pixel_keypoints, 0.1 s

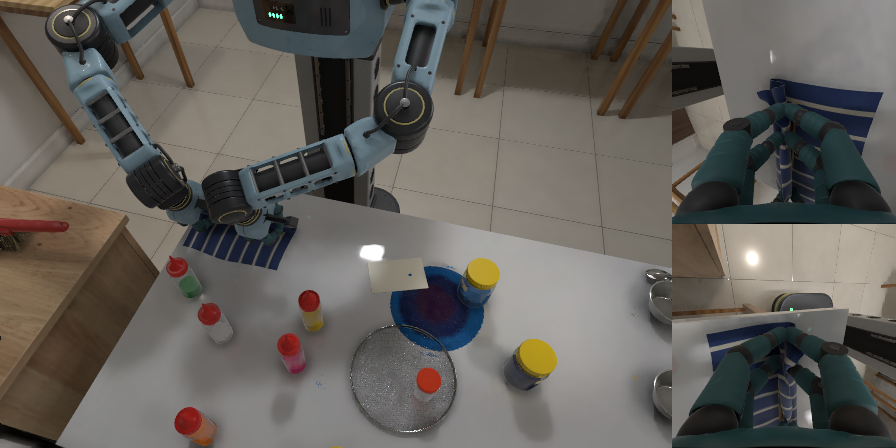R -285 -23 905, 5 21 98, 25 -95 19, 0, tips 19 -3 132, 19 8 133, -19 3 132, -19 -10 134. L -138 4 877, 15 21 97, -25 95 -17, 0, tips 19 6 132, 19 -5 132, -19 -7 132, -19 8 132. Base. Camera 735, -4 -59 -80

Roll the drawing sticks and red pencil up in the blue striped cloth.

R344464499366490500368477499t500511494i500483492m500484491r500520491 L413482501431510500435493501t500489495i500516492m500516492r500485493 B500500500
